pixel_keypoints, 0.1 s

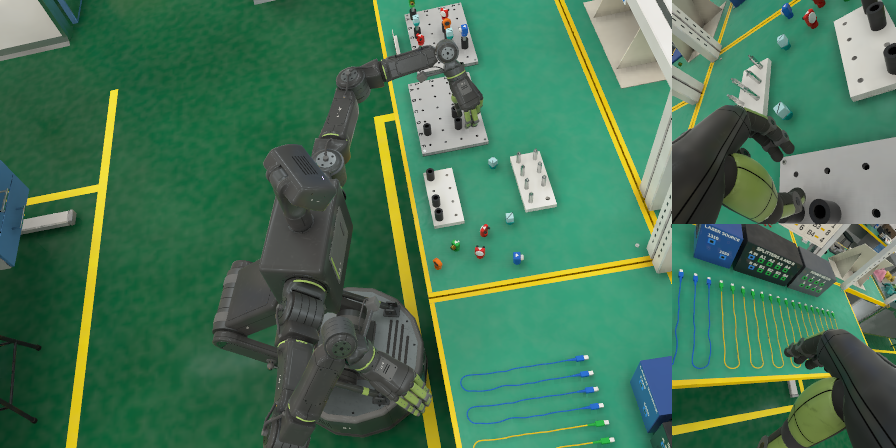R 140 347 1460, 19 53 83, 86 31 -40, 96, tips 15 -12 123, 21 106 124, 4 106 125, -13 107 122, -28 104 102. L 399 -327 2119, 19 53 83, -46 -70 55, 36, tips 15 -21 124, 24 -73 125, 7 -72 125, -10 -41 65, -21 -40 59. Camera 1750, -19 -53 -83

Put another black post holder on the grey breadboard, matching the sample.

R558710500540723500589756500 L616317492613347493624367491t500500500i500499500m500499500r500501501l500501501
